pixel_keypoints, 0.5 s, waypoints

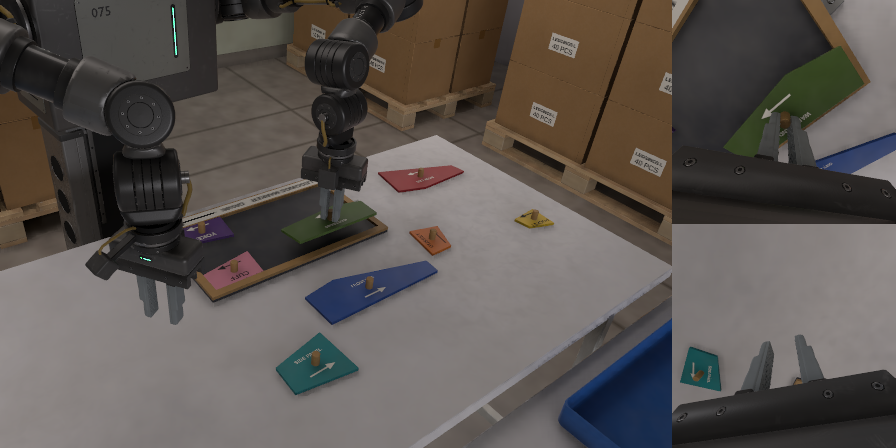R -237 118 842, -7 82 57, -95 -23 22, 28. L -10 -21 1149, -8 82 56, 95 23 -21, 11. Base. Camera 691, 8 -82 -57

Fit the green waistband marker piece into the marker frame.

R320522500 L498410508497495508488491506 B500500500
